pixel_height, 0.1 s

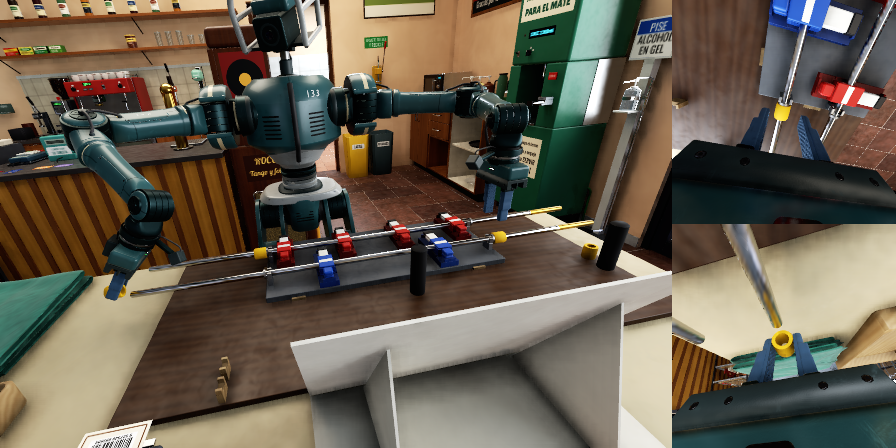R -487 365 527, -57 82 -11, 18 -1 -98, 26. L 355 313 674, 1 100 0, -18 1 98, 41. Base. Camera 438, -3 43 90, 100 7 0

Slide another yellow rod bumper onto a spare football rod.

R118289069500500500475 L494210125 B500500500
